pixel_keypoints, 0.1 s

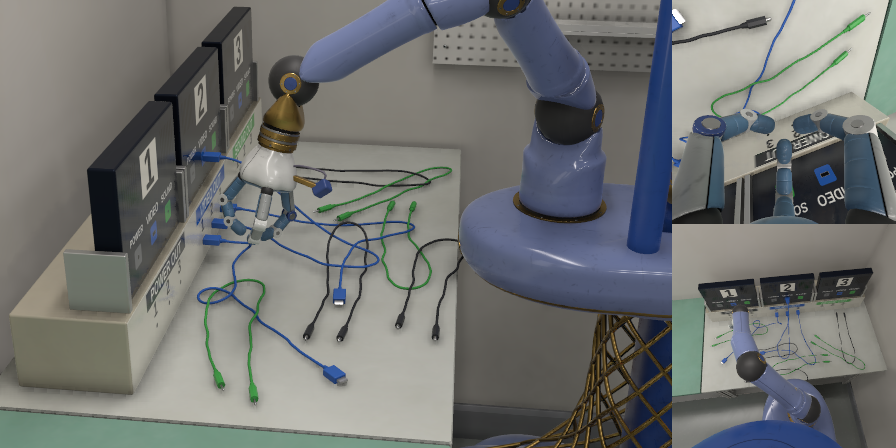R -130 23 1588, -27 92 27, -77 -4 -63, 24, tips 0 -20 133, 17 10 133, -17 10 133. Base. Camera 1645, 1 -91 -42

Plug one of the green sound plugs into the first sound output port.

R431421493428535491399532493t500499500i500500500m500500500 B500500500
